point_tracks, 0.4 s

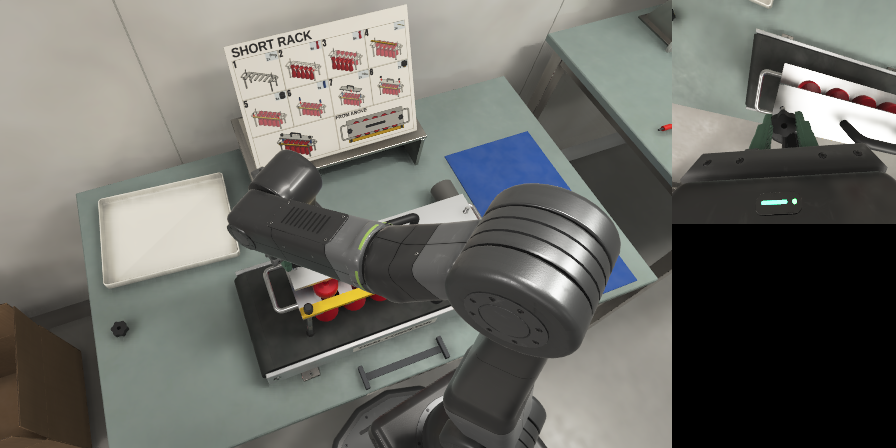R -70 58 852, -2 50 87, 76 -56 34, 31. Base. Camera 1082, 1 -50 -87
0: (290.9, 222.2, 0.748)
1: (283.4, 264.8, 0.843)
2: (306.2, 248.1, 0.860)
base: (0.000, 0.000, 0.000)

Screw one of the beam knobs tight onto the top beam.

0: (290.1, 223.8, 0.751)
1: (289.7, 260.8, 0.852)
2: (298.7, 254.3, 0.859)
